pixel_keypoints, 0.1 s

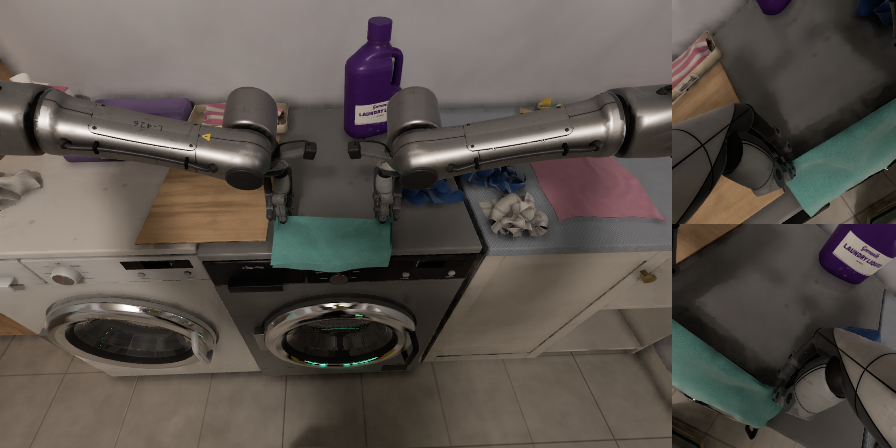R 97 -16 666, 0 90 45, 0 -45 90, 0, tips 18 47 132, 24 61 136, 6 59 134, -12 55 131. L -110 -15 665, 0 90 45, 0 45 -90, 0, tips 18 -47 132, 25 -62 135, 6 -60 134, -11 -57 132. Base. Head 0 49. Camera 548, 0 -66 -76

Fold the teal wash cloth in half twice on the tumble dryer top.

R549392523546480520545475520t501514494i498489496m500496498 L444392523447480521449475520t501486494i498510496m500503499r500500500 B500500500
